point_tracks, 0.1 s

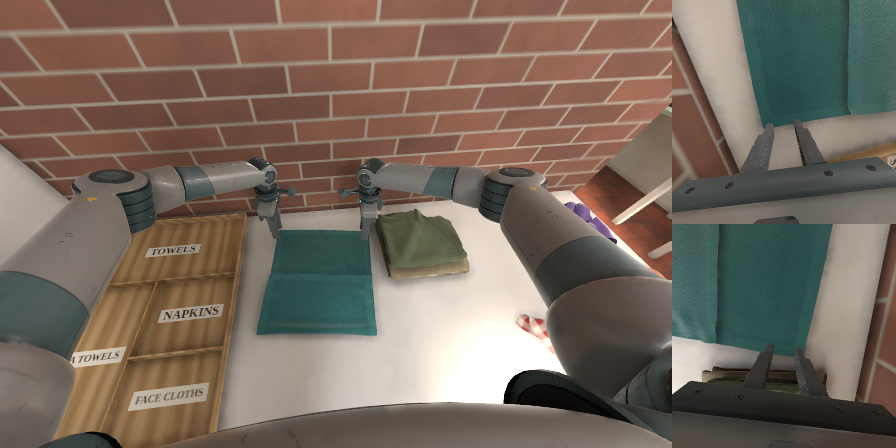R 102 28 893, 0 67 74, 1 -74 67, 38. L -216 25 892, 0 68 73, 0 73 -68, 38. Base. Head -7 51. Camera 1570, 0 -63 -78
0: (366.0, 207.0, 0.804)
1: (363.3, 236.6, 0.874)
2: (362.2, 224.7, 0.913)
10: (269.9, 205.9, 0.804)
11: (274.9, 235.8, 0.872)
12: (277.6, 223.9, 0.911)
base: (0.000, 0.000, 0.000)
head: (-0.114, 0.884)

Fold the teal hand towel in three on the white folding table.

0: (365.4, 204.5, 0.837)
1: (362.9, 233.2, 0.907)
2: (361.8, 221.7, 0.945)
10: (273.7, 204.4, 0.836)
11: (278.2, 233.1, 0.906)
12: (280.7, 221.7, 0.945)
